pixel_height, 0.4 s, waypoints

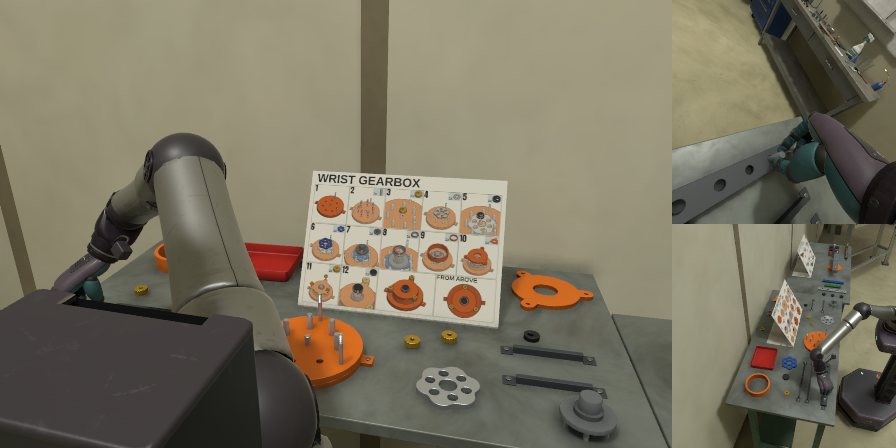R -482 530 855, 0 100 0, -90 0 -43, 0, tips 15 35 124, 16 56 126, 7 44 70, -10 40 62, -21 40 56. Base. Camera 586, -1 36 93, 100 1 0

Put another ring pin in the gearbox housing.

R102292126500497500499t501512496i502488496m500500496r500500496l500500498
